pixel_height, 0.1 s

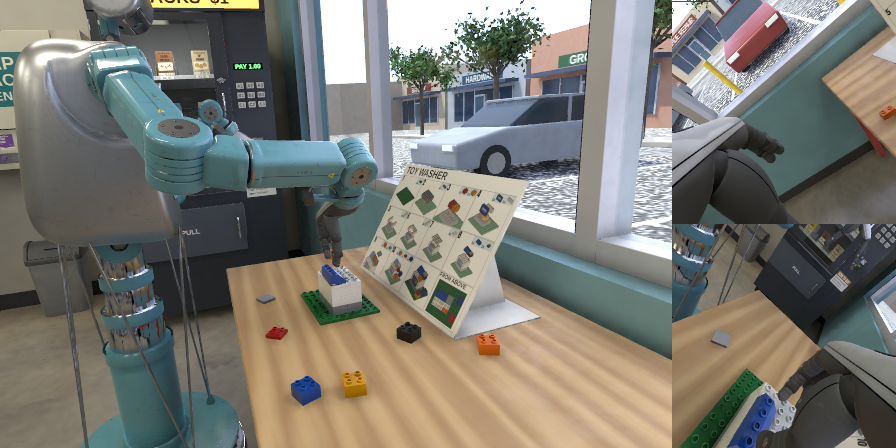R -27 264 813, -2 100 0, -32 0 95, 23, tips 15 21 124, 15 73 126, 7 44 74. L -261 142 1290, 0 100 0, -88 0 -47, 96, tips 15 12 123, 21 -106 124, 4 -106 125. Base. Camera 385, -2 24 97, 100 7 0

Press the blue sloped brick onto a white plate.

R331255120500500500489t501508500i500492500m500500500 L254174243 B500500500
